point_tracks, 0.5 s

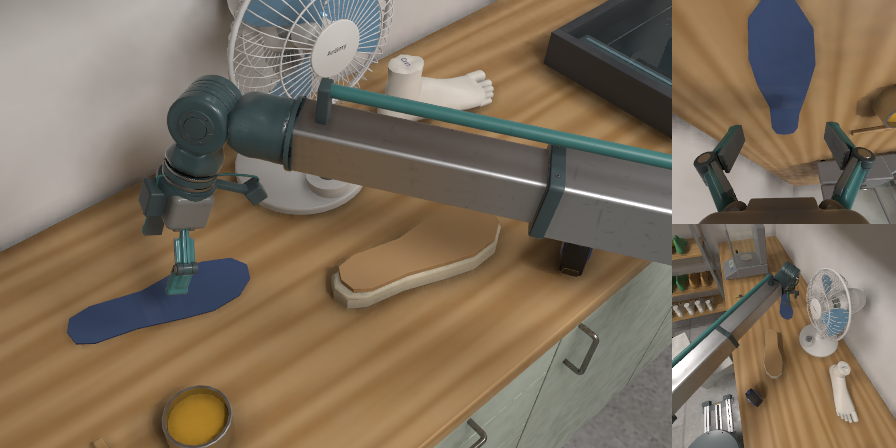R -221 48 946, -35 74 57, 43 67 -61, 96. Base. Camera 811, 1 -67 -74
0: (183.5, 188.5, 0.877)
1: (149.7, 230.2, 0.981)
2: (175.4, 293.7, 0.911)
base: (0.000, 0.000, 0.000)

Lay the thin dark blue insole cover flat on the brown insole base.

0: (180.8, 202.2, 0.891)
1: (147.4, 241.5, 0.995)
2: (172.5, 305.2, 0.925)
